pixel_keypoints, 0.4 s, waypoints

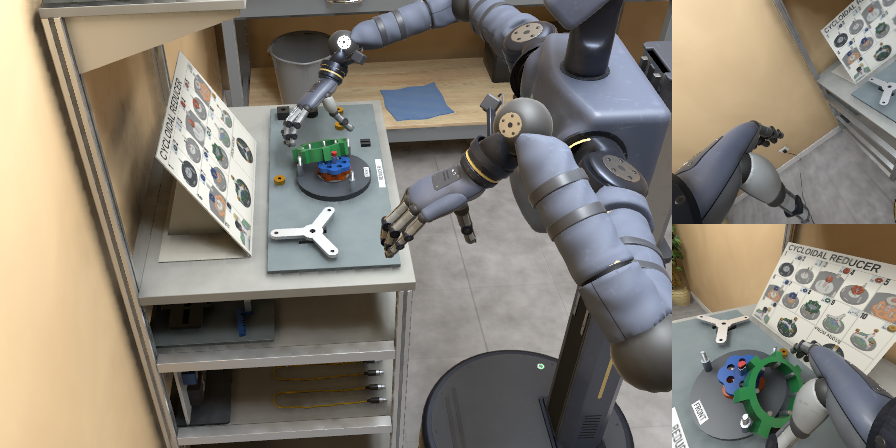R -33 -199 1744, 17 95 27, -87 28 -41, 96, tips 15 -30 112, 21 124 112, 4 124 114, -13 124 110, -29 120 90. L 135 20 1083, 2 76 65, 100 -3 1, 96, tips 15 12 123, 21 -106 124, 4 -106 125, -13 -107 122, -28 -104 102. Base. Camera 1053, -2 -76 -65

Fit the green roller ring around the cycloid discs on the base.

R477307502507374502464392502t500500500i500500500m500500500r500500500l500500500 L597419500 B500500500
